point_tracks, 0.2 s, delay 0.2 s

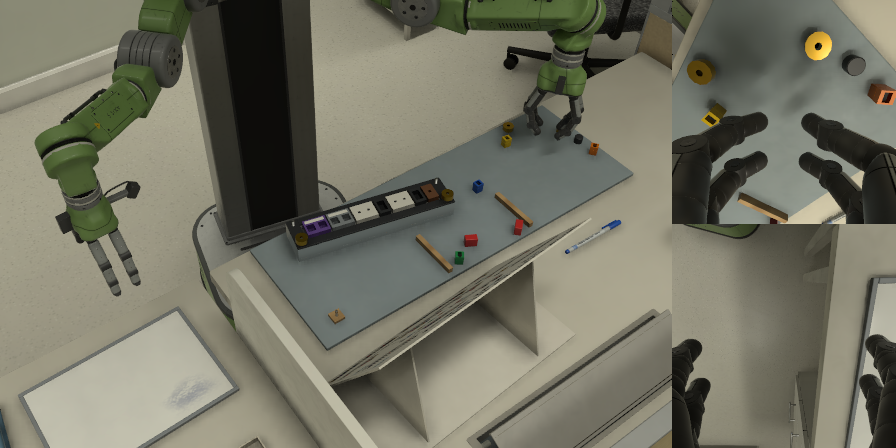R -403 59 1356, 2 67 74, 60 59 -55, 126, tips 18 -74 147, 18 74 147, -18 74 147, -18 -74 147. L 441 -200 1593, -4 77 64, 95 23 -22, 26, tips 19 21 147, 18 -21 147, -18 -22 146, -18 21 147. Base. Camera 1129, -2 -67 -74
0: (88.2, 209.6, 1.268)
1: (88.1, 231.8, 1.397)
2: (124.2, 282.5, 1.316)
3: (0.018, -0.074, 0.147)
4: (0.018, 0.074, 0.147)
5: (-0.018, 0.074, 0.147)
6: (-0.018, -0.074, 0.147)
10: (561.7, 74.1, 1.517)
11: (559.6, 128.3, 1.588)
12: (537.1, 123.6, 1.598)
13: (0.019, 0.021, 0.147)
14: (0.018, -0.021, 0.147)
15: (-0.018, -0.022, 0.146)
16: (-0.018, 0.021, 0.147)
base: (0.000, 0.000, 0.000)

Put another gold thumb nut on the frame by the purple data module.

0: (88.5, 209.3, 1.268)
1: (88.4, 231.5, 1.396)
2: (124.5, 282.2, 1.316)
10: (576.7, 72.5, 1.563)
11: (575.3, 124.7, 1.635)
12: (553.2, 121.3, 1.644)
13: (0.018, 0.021, 0.146)
16: (-0.018, 0.021, 0.146)
